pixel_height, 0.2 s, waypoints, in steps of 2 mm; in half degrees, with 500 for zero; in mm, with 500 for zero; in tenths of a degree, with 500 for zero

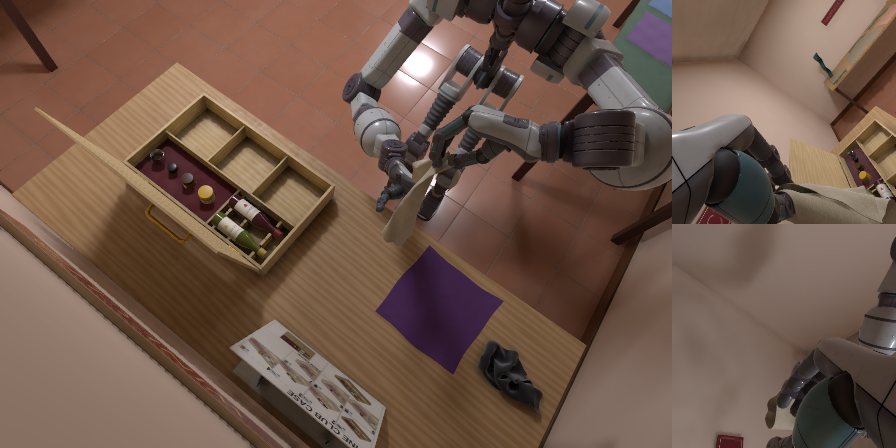R 226 1021 491, -59 -31 -74, 79 -41 -45, 36, tips 22 30 153, 30 86 155, 6 86 155. L 259 680 435, -50 86 -12, 76 37 -53, 0, tips 22 -50 152, 30 -69 154, 6 -67 153. Base. Camera 2197, 7 91 40, 100 -8 0

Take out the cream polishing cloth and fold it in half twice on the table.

R393210586501509517501t500500500 L445158759500504501500t501491497i500508497m500500500 B500500500
